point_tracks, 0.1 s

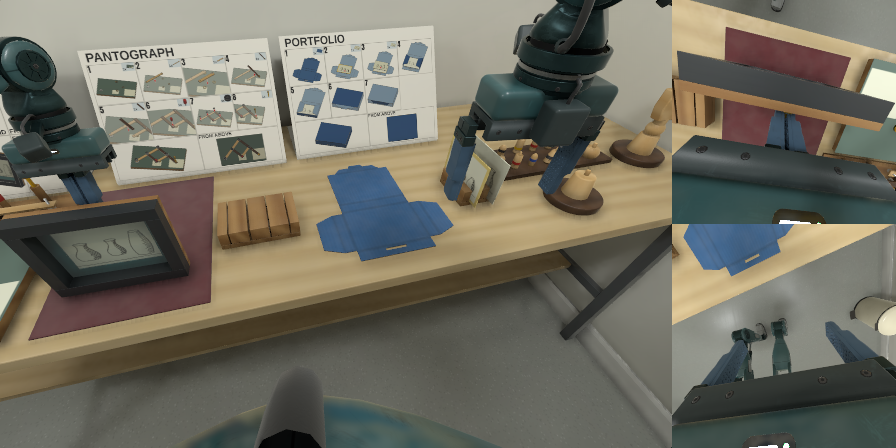R 196 -47 379, 0 71 70, 99 -7 7, 110. L -385 -24 513, 4 81 58, -97 16 -16, 2. Base. Camera 489, 0 -71 -70
0: (548.3, 79.6, 0.295)
1: (447.7, 187.1, 0.375)
2: (552.8, 180.3, 0.384)
10: (53.1, 135.1, 0.443)
11: (86.7, 209.1, 0.511)
12: (101.8, 207.0, 0.515)
base: (0.000, 0.000, 0.000)

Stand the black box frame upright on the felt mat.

0: (548.7, 79.6, 0.295)
1: (447.9, 187.1, 0.374)
2: (553.1, 180.4, 0.384)
10: (51.2, 137.8, 0.442)
11: (86.9, 211.3, 0.511)
12: (100.8, 209.3, 0.514)
